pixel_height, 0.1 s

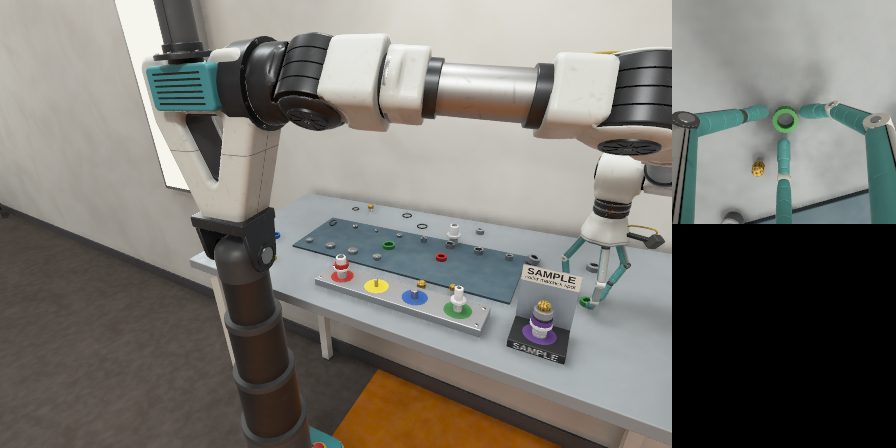R 519 543 689, -1 100 0, -100 -1 -10, 40, tips 0 -26 199, 23 13 199, -23 13 200. Base. Camera 561, -3 42 91, 100 8 0

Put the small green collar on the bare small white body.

R586300008500500500501t500500500i500500501m500501500
